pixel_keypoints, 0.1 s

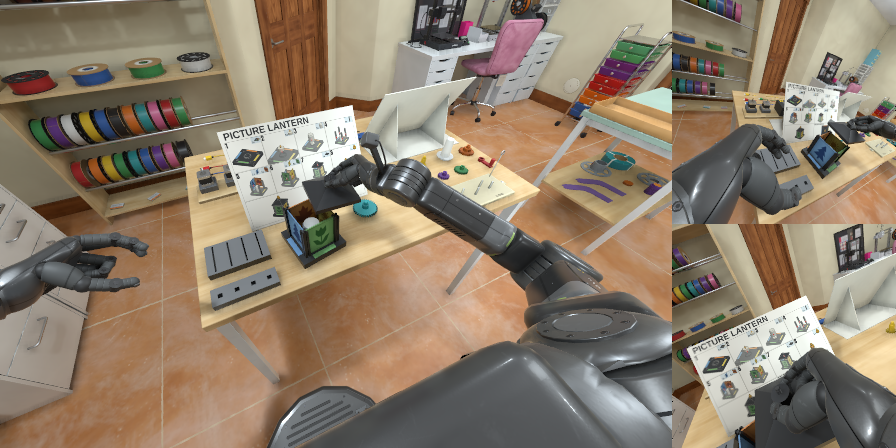R -13 -114 629, -81 25 53, 20 -73 65, 13, tips 15 27 124, 15 64 125, 7 45 63, -10 43 56, -22 41 51. L -338 69 415, 78 20 59, 30 71 -63, 50, tips 15 -15 124, 24 -79 126, 6 -80 125, -10 -40 67, -22 -39 60. Base. Head -23 48. Camera 1467, 0 -67 -75

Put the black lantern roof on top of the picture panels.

R521413511480449494480442482t505533487i506467485m500500500r500500500l500500500 L190547500293588496302533504t500500500m500500499r500500500l500500500 B500500500
